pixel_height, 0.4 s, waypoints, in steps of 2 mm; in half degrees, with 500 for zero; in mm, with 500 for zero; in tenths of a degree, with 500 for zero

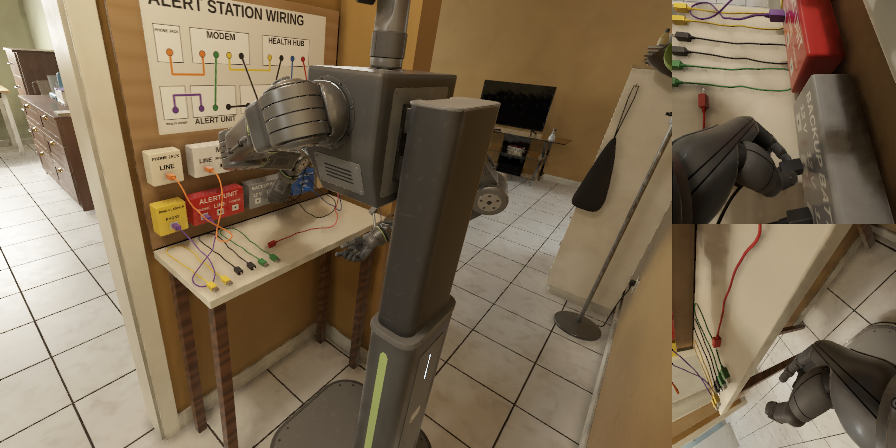R 54 550 939, -78 -7 -62, -34 88 32, 16, tips 13 19 104, 13 60 105, 6 36 62, -8 34 55, -18 33 50. L -188 475 1151, -20 63 75, 36 -66 65, 3, tips 11 -28 104, 13 -50 106, 6 -38 53, -8 -36 47, -18 -35 42. Base. Camera 1386, 3 44 90, 100 -7 0

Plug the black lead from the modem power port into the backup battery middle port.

R340249418500500500501t500500500i500500500m500500500r500500500l500500499 L272196456500500499497t506480492i504523490m500500500r500501500l500500500 B500500500
